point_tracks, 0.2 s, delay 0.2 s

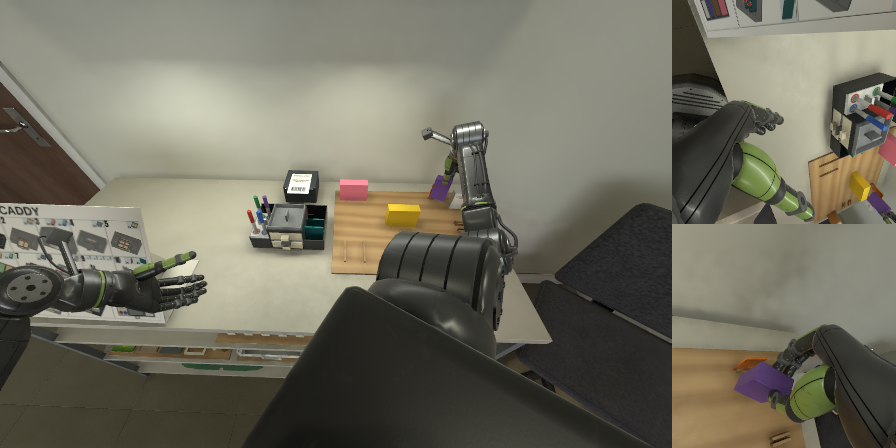R 371 -151 796, 0 68 73, 57 -61 56, 20, tips 15 28 124, 24 63 126, 6 64 125, -10 41 58, -21 41 52. L -300 97 508, 83 -25 49, 28 -59 -76, 96, tips 15 12 123, 21 -106 124, 4 -106 125, -13 -107 122, -28 -104 102. Base. Head -58 47. Camera 621, 0 -68 -73
0: (459.9, 144.5, 0.708)
1: (444.4, 180.6, 0.785)
2: (448.1, 174.7, 0.807)
3: (0.015, 0.028, 0.124)
4: (0.024, 0.063, 0.126)
5: (0.006, 0.064, 0.125)
6: (-0.010, 0.041, 0.058)
7: (-0.021, 0.041, 0.052)
10: (121.9, 290.2, 0.448)
11: (188.6, 255.1, 0.464)
12: (198.2, 279.6, 0.552)
13: (0.015, 0.012, 0.123)
14: (0.021, -0.106, 0.124)
15: (0.004, -0.106, 0.125)
16: (-0.013, -0.107, 0.122)
17: (-0.028, -0.104, 0.102)
base: (0.000, 0.000, 0.000)
head: (-1.012, 0.821)

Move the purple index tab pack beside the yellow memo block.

0: (464.0, 161.0, 0.659)
1: (448.0, 197.1, 0.738)
2: (448.4, 192.4, 0.754)
3: (0.017, 0.045, 0.119)
4: (0.022, 0.052, 0.123)
5: (0.006, 0.057, 0.122)
6: (-0.010, 0.042, 0.057)
7: (-0.021, 0.042, 0.051)
10: (121.4, 290.7, 0.447)
11: (188.3, 255.6, 0.462)
12: (198.0, 280.0, 0.550)
